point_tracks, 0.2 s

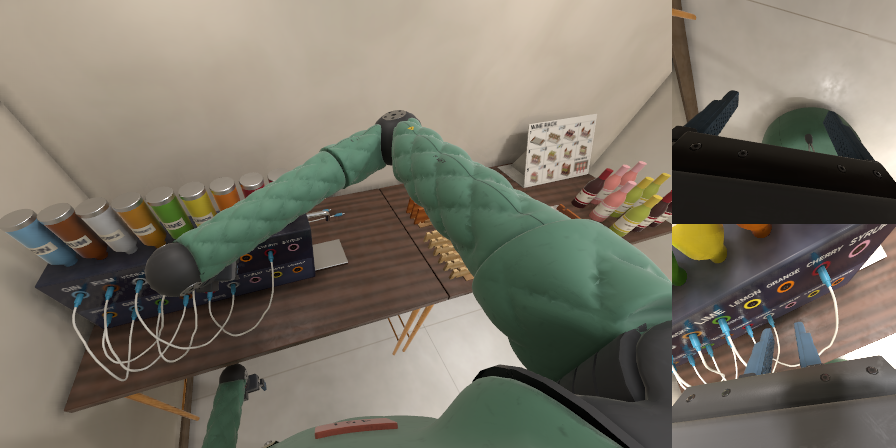R -269 113 630, -3 18 98, 100 -3 4, 28. L -341 657 1003, 0 69 72, 96 -20 19, 110. Base. Camera 1610, 0 -69 -72
0: (202.0, 268.6, 0.512)
1: (215.3, 269.2, 0.629)
2: (235.1, 268.5, 0.631)
10: (239.7, 383.8, 0.917)
11: (264.7, 385.8, 1.016)
12: (230.6, 396.6, 0.991)
base: (0.000, 0.000, 0.000)

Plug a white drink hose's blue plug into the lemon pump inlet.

0: (224.4, 262.9, 0.520)
1: (235.0, 263.7, 0.638)
2: (254.2, 263.9, 0.639)
